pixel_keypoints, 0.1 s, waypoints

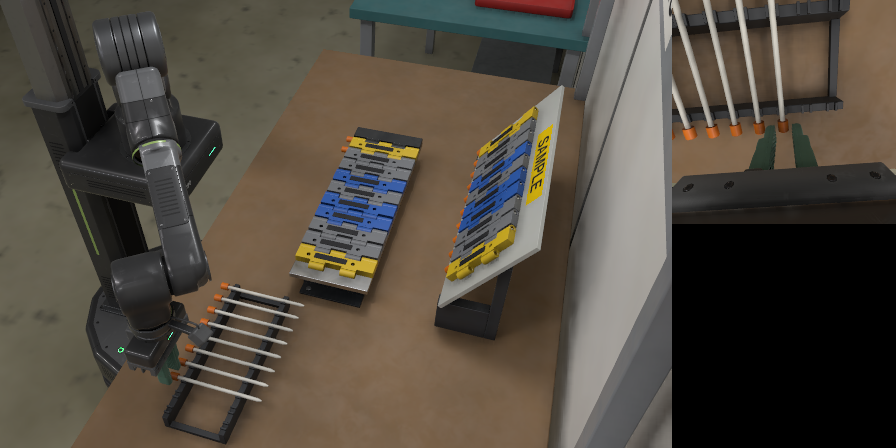R -275 241 1127, 1 71 70, -30 67 -67, 19. Base. Camera 1009, -1 -71 -70

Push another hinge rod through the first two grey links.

R321655505339707503330733506 B500500500
